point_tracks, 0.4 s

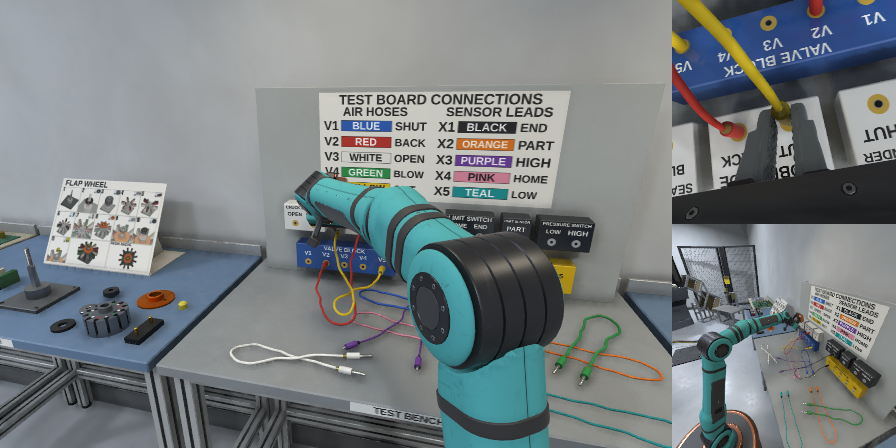R 7 15 1101, 21 36 91, -96 -7 25, 14. Base. Camera 563, -1 -95 -33
0: (327.4, 211.3, 0.992)
1: (343.3, 228.8, 1.097)
2: (331.5, 227.9, 1.105)
base: (0.000, 0.000, 0.000)

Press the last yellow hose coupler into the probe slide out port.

0: (328.1, 211.0, 1.000)
1: (341.5, 228.2, 1.106)
2: (334.4, 227.6, 1.111)
